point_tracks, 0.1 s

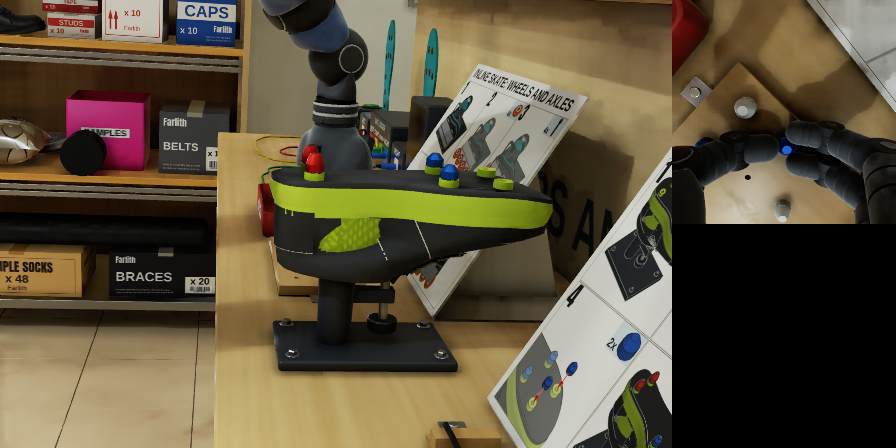R -10 40 1179, -5 97 25, 76 20 -62, 5, tips 0 -16 158, 15 11 160, -15 13 159. Base. Camera 359, 7 -96 -26
0: (332.1, 165.4, 1.149)
1: (321.0, 250.2, 1.187)
2: (335.0, 254.2, 1.172)
3: (0.000, -0.016, 0.158)
4: (0.015, 0.011, 0.160)
5: (-0.015, 0.013, 0.159)
base: (0.000, 0.000, 0.000)

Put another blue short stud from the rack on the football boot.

0: (331.8, 167.9, 1.150)
1: (322.0, 253.0, 1.186)
2: (333.1, 256.2, 1.174)
3: (0.000, -0.012, 0.157)
4: (0.015, 0.008, 0.159)
5: (-0.015, 0.011, 0.159)
